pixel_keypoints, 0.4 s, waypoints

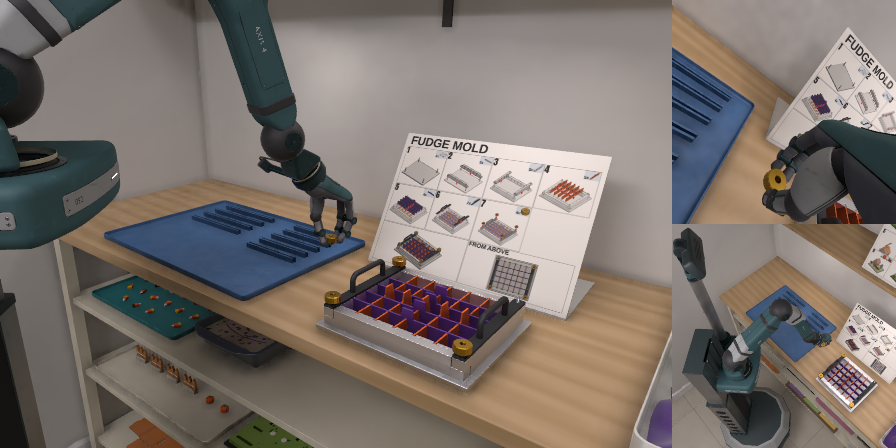R -8 25 1049, 0 95 33, 82 -18 55, 20, tips 15 28 124, 24 64 126, 7 62 125. Base. Camera 1309, 0 -95 -33

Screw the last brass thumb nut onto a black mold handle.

R546426458539520465550516455t501510498i499494499m500496499 B500500499
